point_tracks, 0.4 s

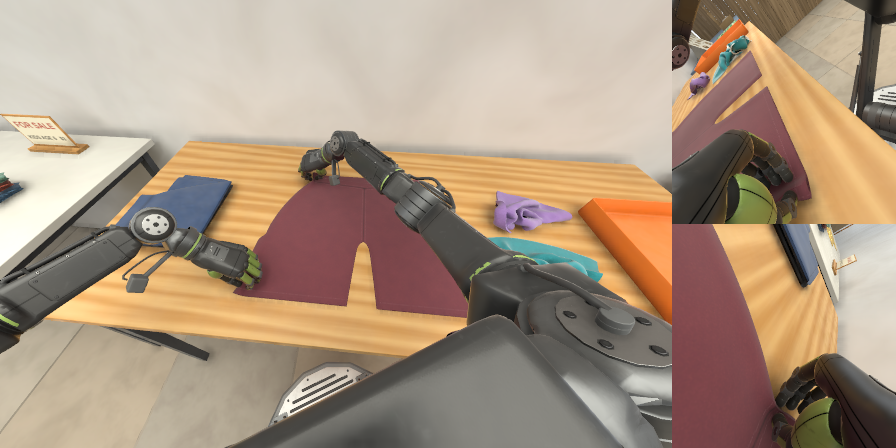R -75 -168 809, 3 25 97, -99 -9 6, 10, tips 17 41 119, 21 64 123, 4 69 124, -12 71 122, -28 72 109. L -231 146 549, 4 64 77, -99 -5 9, 13, tips 17 -40 120, 21 -65 124, 4 -70 124, -12 -71 122, -27 -73 109. Base. Head -22 50. Camera 529, 0 -64 -77
0: (309.4, 159.0, 0.693)
1: (318.3, 176.9, 0.809)
2: (310.0, 176.3, 0.810)
3: (0.017, 0.041, 0.119)
4: (0.021, 0.064, 0.123)
5: (0.004, 0.069, 0.124)
6: (-0.012, 0.071, 0.122)
7: (-0.028, 0.072, 0.109)
10: (219.2, 257.0, 0.456)
11: (234.2, 282.0, 0.550)
12: (247.0, 283.0, 0.547)
13: (0.017, -0.040, 0.120)
14: (0.021, -0.065, 0.124)
15: (0.004, -0.070, 0.124)
16: (-0.012, -0.071, 0.122)
17: (-0.027, -0.073, 0.109)
base: (0.000, 0.000, 0.000)
head: (-0.386, 0.873)

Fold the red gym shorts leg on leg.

0: (310.8, 159.1, 0.693)
1: (320.3, 177.0, 0.808)
2: (310.6, 176.3, 0.810)
3: (0.016, 0.033, 0.122)
4: (0.021, 0.063, 0.124)
5: (0.004, 0.066, 0.125)
6: (-0.012, 0.062, 0.122)
7: (-0.028, 0.065, 0.109)
10: (221.6, 257.6, 0.457)
11: (238.5, 282.7, 0.550)
12: (246.6, 283.4, 0.548)
13: (0.017, -0.044, 0.120)
14: (0.021, -0.059, 0.123)
15: (0.004, -0.063, 0.124)
16: (-0.012, -0.062, 0.122)
17: (-0.028, -0.064, 0.109)
